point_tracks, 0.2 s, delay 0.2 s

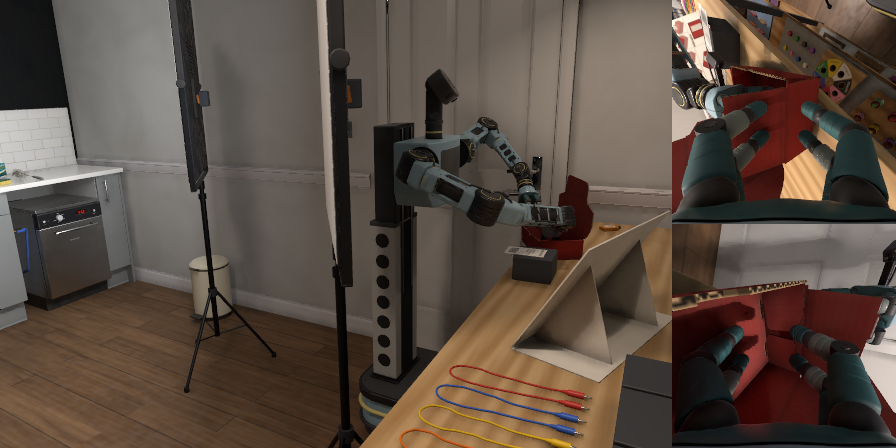R 751 21 1849, 11 18 98, 0 -98 18, 48, tips 18 -50 132, 19 14 131, -19 13 131, -19 -50 132. L 734 -25 1911, -4 81 -58, 8 59 81, 35, tips 18 26 131, 19 -25 131, -19 -25 131, -19 25 131. Base. Camera 1392, -4 -97 -25
0: (553.0, 222.7, 1.731)
1: (543.4, 238.0, 1.842)
2: (542.0, 219.6, 1.855)
3: (0.018, -0.050, 0.132)
4: (0.019, 0.014, 0.131)
5: (-0.019, 0.013, 0.131)
6: (-0.019, -0.050, 0.132)
10: (525.6, 191.4, 1.981)
11: (529.6, 220.5, 1.933)
12: (533.0, 211.8, 1.889)
13: (0.018, 0.026, 0.131)
14: (0.019, -0.025, 0.131)
15: (-0.019, -0.025, 0.131)
16: (-0.019, 0.025, 0.131)
base: (0.000, 0.000, 0.000)

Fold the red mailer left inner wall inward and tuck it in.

0: (553.0, 223.0, 1.731)
1: (543.4, 238.6, 1.842)
2: (542.1, 219.5, 1.855)
3: (0.018, -0.051, 0.131)
4: (0.019, 0.015, 0.131)
5: (-0.019, 0.014, 0.131)
6: (-0.019, -0.052, 0.131)
10: (526.6, 188.3, 1.964)
11: (529.9, 218.8, 1.928)
12: (533.5, 211.1, 1.880)
14: (0.019, -0.026, 0.131)
15: (-0.019, -0.028, 0.132)
